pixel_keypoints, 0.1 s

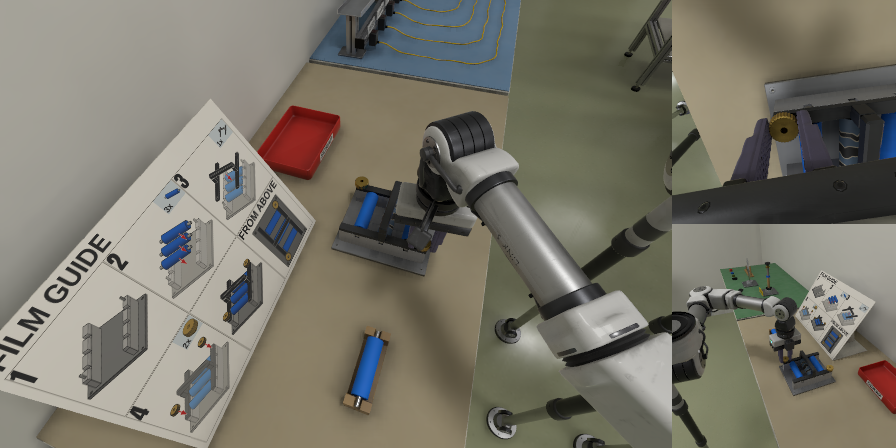R 151 32 585, 4 56 83, -97 -19 17, 26. Base. Camera 576, -4 -56 -82

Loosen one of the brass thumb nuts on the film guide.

R600460497591523506580527489 B500500500
